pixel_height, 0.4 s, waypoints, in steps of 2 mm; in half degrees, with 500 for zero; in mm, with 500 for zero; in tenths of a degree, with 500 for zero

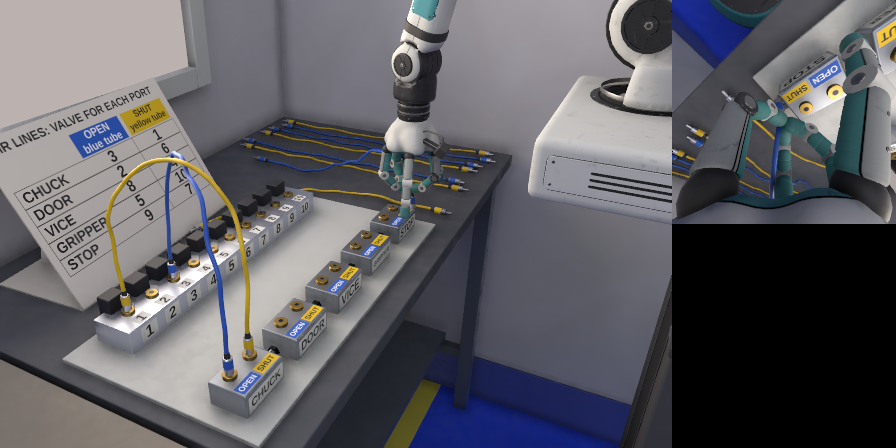R 139 501 1065, 0 100 0, -88 0 47, 1, tips 0 -8 133, 90 -29 145, 6 5 131, -6 8 133, -90 -29 145. Base. Camera 1442, 0 47 88, 100 1 0

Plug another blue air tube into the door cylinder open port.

R408190470500500500499t500505496i500500500m497499498r503495497l501500500 B500500500
